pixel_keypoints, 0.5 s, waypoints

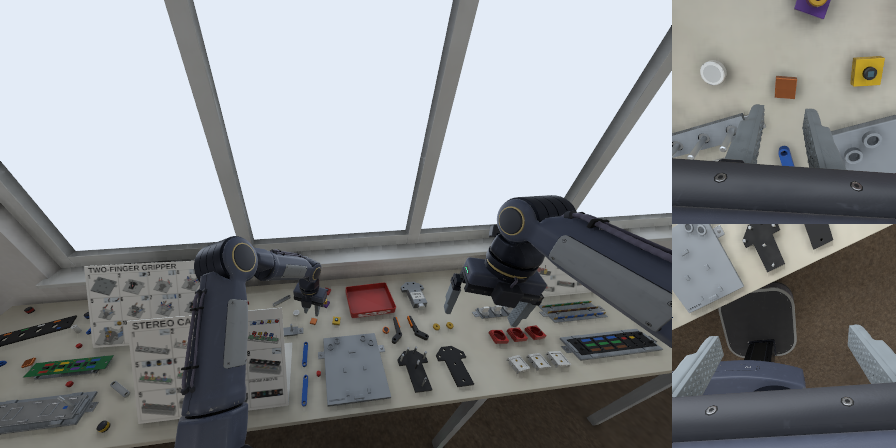R 292 179 453, 0 84 55, 97 13 -20, 110. L -93 332 856, 0 83 55, 96 16 -23, 34. Base. Camera 828, 0 -83 -55

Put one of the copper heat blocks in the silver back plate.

R667567501 L475612548
